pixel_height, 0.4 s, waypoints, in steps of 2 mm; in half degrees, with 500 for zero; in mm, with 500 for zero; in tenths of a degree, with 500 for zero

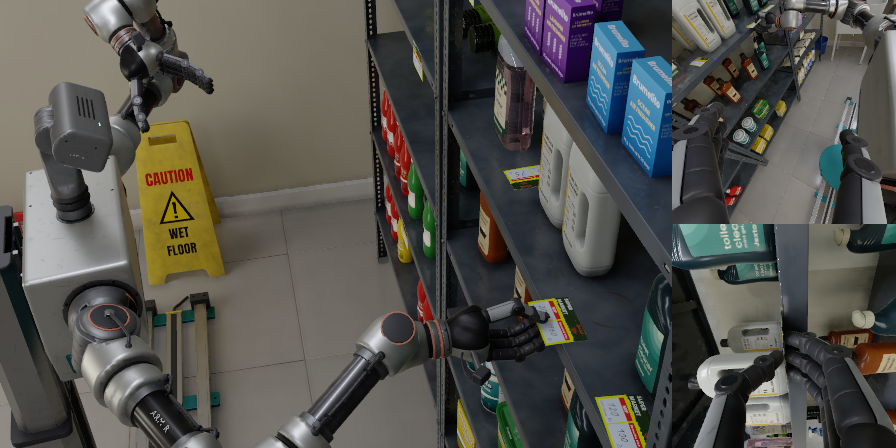R 251 1005 1051, 99 0 16, 0 100 0, 0, tips 0 -9 144, 23 8 147, 0 8 146, -23 8 147. L -370 870 1569, 58 56 -59, -80 28 -52, 126, tips 0 76 145, 23 -74 147, 0 -74 147, -23 -74 147. Base. Camera 2306, -4 60 80, 100 6 0

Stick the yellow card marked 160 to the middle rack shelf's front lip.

R537321651t500503499i500500500m500496499r500500500 B500500500
